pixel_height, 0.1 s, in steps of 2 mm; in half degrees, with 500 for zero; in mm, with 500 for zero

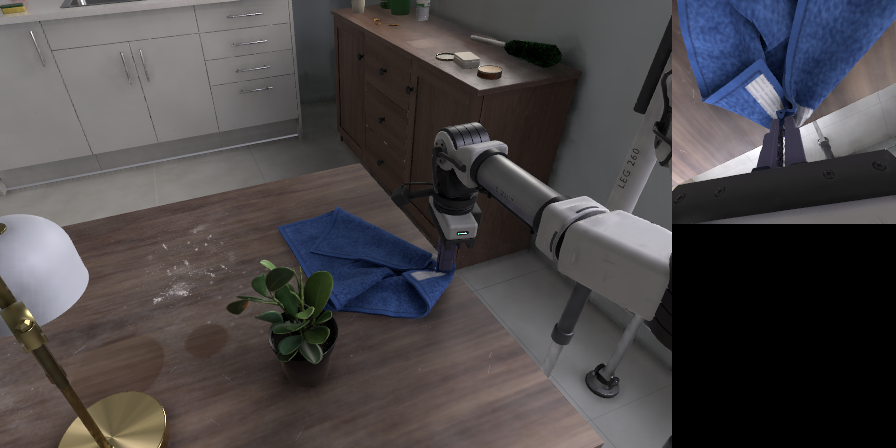R 175 530 596, 0 100 1, -8 -1 100, 4. Camera 1321, -2 60 80, 100 3 0

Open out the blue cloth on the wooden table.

R444260395500500500502
